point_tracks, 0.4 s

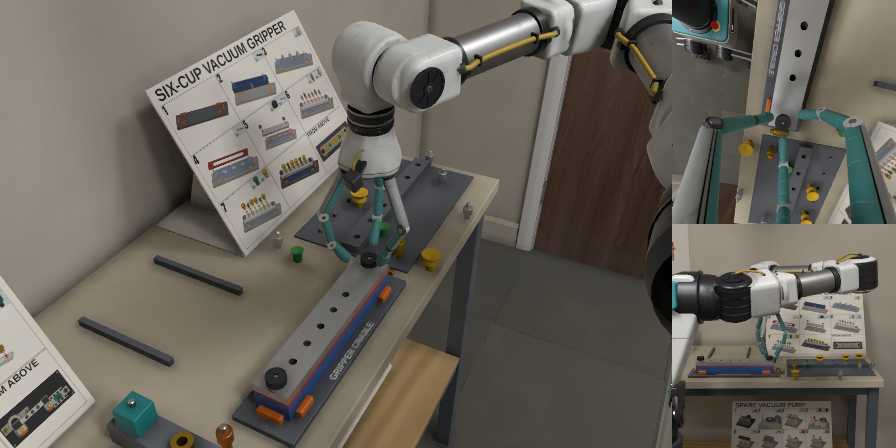R 47 39 938, 1 81 59, -68 -42 60, 42, tips 0 -25 199, 27 15 200, -23 13 199. Base. Camera 659, -2 -81 -59
0: (368.4, 180.1, 0.867)
1: (382.6, 259.7, 0.919)
2: (352.1, 240.5, 0.956)
3: (0.000, -0.025, 0.199)
4: (0.027, 0.015, 0.200)
5: (-0.023, 0.013, 0.199)
base: (0.000, 0.000, 0.000)

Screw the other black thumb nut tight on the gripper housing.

0: (367.5, 182.0, 0.870)
1: (386.1, 250.6, 0.942)
2: (346.9, 252.8, 0.939)
4: (0.022, 0.013, 0.200)
5: (-0.022, 0.013, 0.199)
